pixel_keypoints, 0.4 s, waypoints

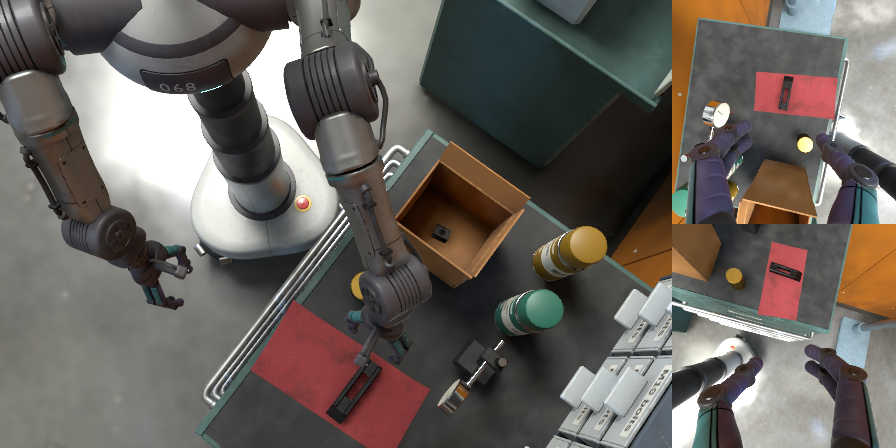R -207 80 949, 35 43 83, -32 89 -33, 34, tips 0 -23 96, 8 22 97, -8 22 97. L 51 154 935, -8 49 87, -85 -49 20, 52, tips 0 32 96, 8 -31 97, -8 -31 97. Camera 1257, 0 -19 -98

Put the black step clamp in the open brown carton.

R328519516389559508361609513t500499500i500500500m500500500 L550664514511692512557746506t500500500i500500500m500500500
